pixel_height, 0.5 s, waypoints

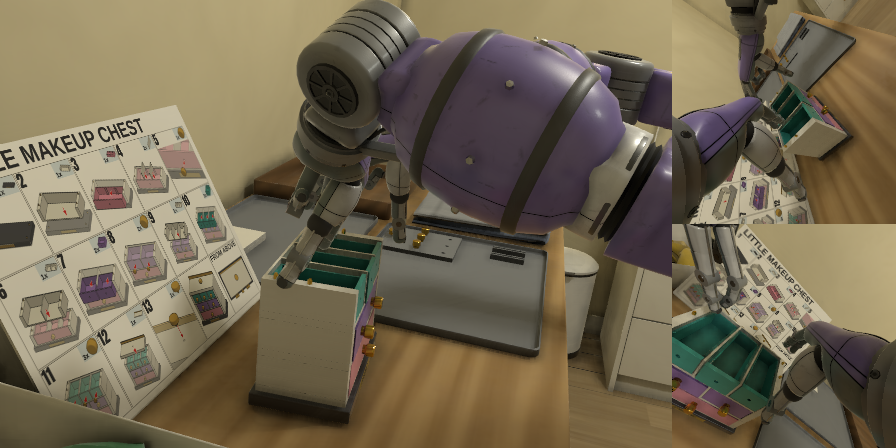R 45 246 772, -21 96 19, -95 -24 19, 96, tips 16 -12 123, 24 106 124, 6 106 126, -10 40 66. L -9 230 591, -34 94 7, -21 0 -98, 96, tips 15 12 123, 23 -105 125, 6 -106 125, -10 -40 66. Base. Camera 426, 3 32 95, 100 -9 0

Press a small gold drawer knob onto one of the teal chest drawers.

R362208184495500499500t500500500i500500500m500500500r500500500 L304252197t500500500i500499500m500500500r500500500 B500500500
